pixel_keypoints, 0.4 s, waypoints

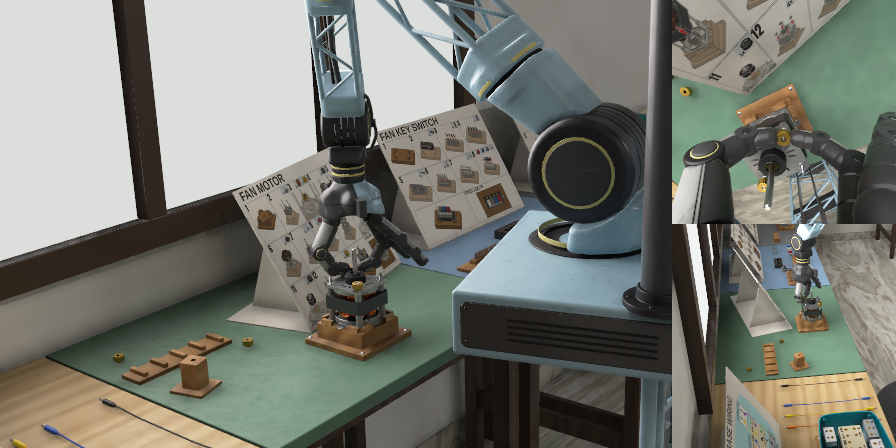R 33 88 1829, 5 96 28, 94 -15 32, 13, tips 0 -19 158, 30 122 160, 0 17 161, -30 124 157. Base. Camera 1524, -6 -96 -29

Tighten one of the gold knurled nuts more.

R513480500511572504522573496t500508495i500500501m500484491r500495504 B500500500
